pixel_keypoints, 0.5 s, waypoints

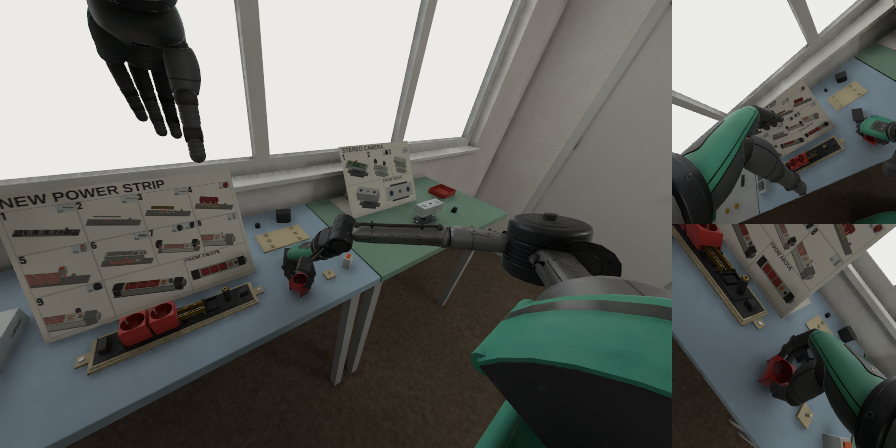R -98 150 605, -9 83 55, -83 -36 42, 38, tips 15 20 124, 24 73 125, 6 73 125, -10 40 60, -21 40 54. L -186 -109 285, -9 83 55, 57 50 -66, 96, tips 15 12 123, 21 -106 124, 4 -106 125, -13 -107 122, -28 -104 102. Base. Camera 508, 9 -83 -55

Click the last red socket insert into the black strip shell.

R440511414447577422436564419t501521495i499489498m500489497r500502496l500501498 L321182500 B500500500
